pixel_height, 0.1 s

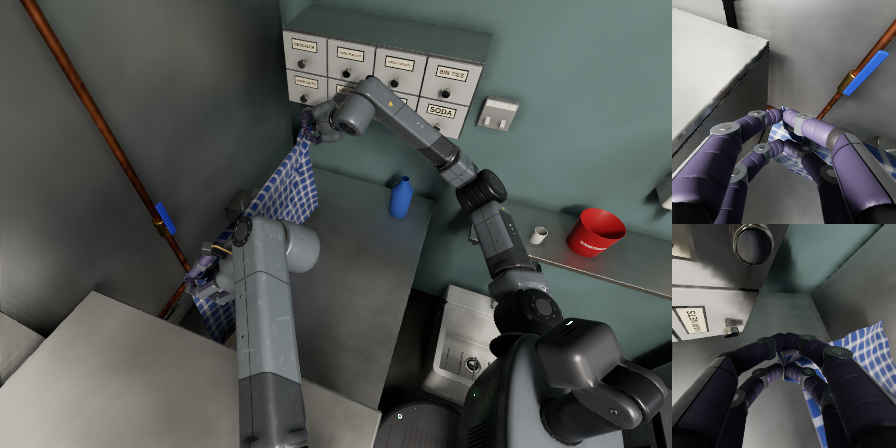R -64 628 913, -43 58 69, 34 81 -47, 0, tips 22 -5 177, 22 8 178, -22 9 176, -22 -10 177. L -273 639 370, -77 63 12, 5 -13 99, 0, tips 22 7 177, 22 -11 177, -22 -6 176, -22 6 176. Camera 1078, 1 77 64, 100 -1 0

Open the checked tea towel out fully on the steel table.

R307124450500500501501t500527484i500460475m500464479r500537478 L196277437501500501500t500471484i500540476m500534478r500466478
